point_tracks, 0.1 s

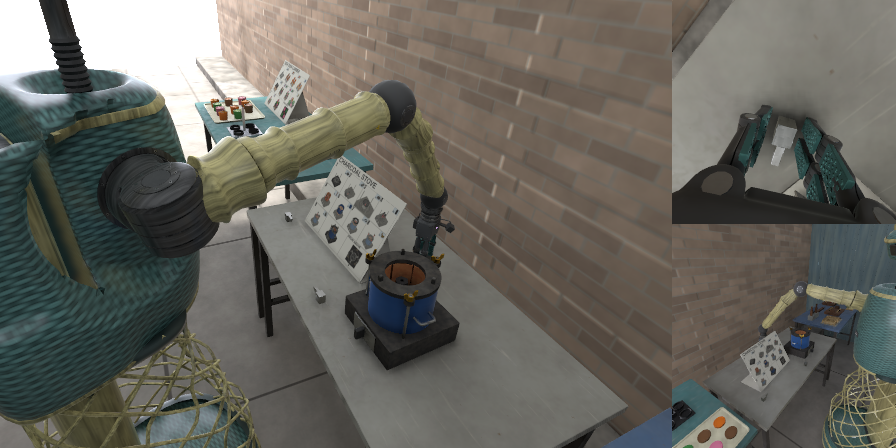R 308 103 1461, -4 84 54, -57 42 -70, 42. Base. Camera 892, 3 -84 -54
0: (427.5, 223.6, 1.396)
1: (425.9, 248.1, 1.482)
2: (418.4, 256.5, 1.439)
base: (0.000, 0.000, 0.000)

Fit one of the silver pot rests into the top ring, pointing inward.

0: (427.6, 223.5, 1.396)
1: (424.1, 250.2, 1.470)
2: (420.6, 254.1, 1.450)
